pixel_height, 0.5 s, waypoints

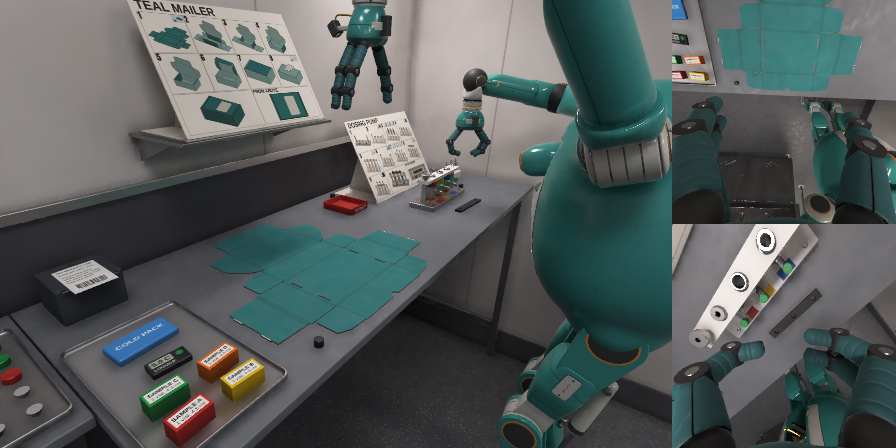R 429 291 1298, 1 100 1, 99 -1 12, 38, tips 0 -28 129, 12 27 131, -12 27 131. L 55 64 760, -1 100 0, 62 0 78, 126, tips 0 75 145, 12 -74 147, -12 -74 147. Base. Camera 461, 0 38 92, 100 0 0

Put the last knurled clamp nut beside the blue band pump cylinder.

R475152179499419498501t500500500i500500499m500500500 L365097398 B500500500
